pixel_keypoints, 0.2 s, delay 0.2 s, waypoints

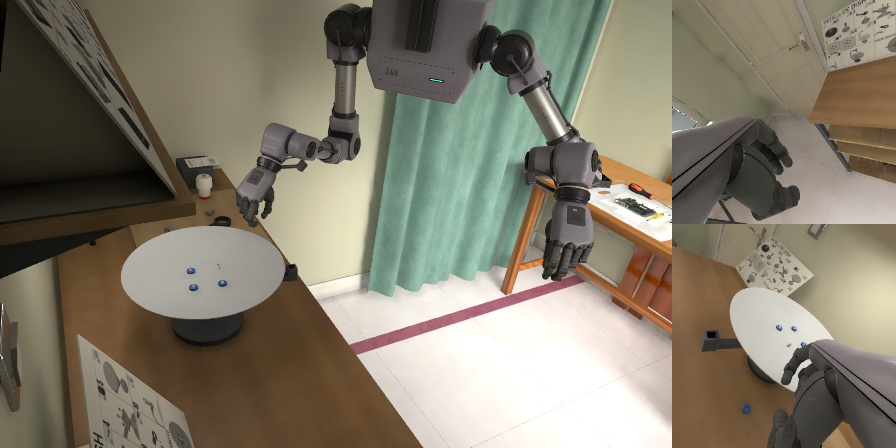R -202 -5 1312, -9 86 50, -50 40 -77, 17, tips 15 24 109, 23 69 110, 5 43 74, -11 40 66, -27 38 59. L 429 90 1019, -9 86 50, 19 -48 86, 23, tips 15 -28 124, 22 -66 125, 5 -65 125, -11 -40 66, -27 -38 60. Base. Camera 857, 9 -86 -50

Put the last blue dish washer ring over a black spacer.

R422434500427491502416501498t500500500i500500500m500500500l500500500 L729488499708554502712575497t500500500i500500500m500500500r500500500l500500500 B511514477
